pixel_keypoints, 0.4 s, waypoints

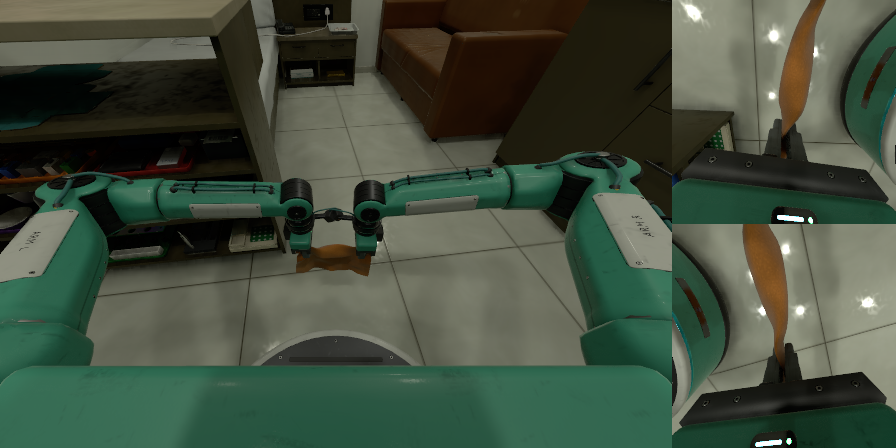R 73 84 645, 0 64 77, 0 -77 64, 5. L -86 80 646, 0 64 77, -1 77 -64, 8. Base. Head 0 50. Camera 870, 0 -64 -77

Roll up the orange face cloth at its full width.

R530483428526530442526523435 L462480428467529442468521435 B500500500
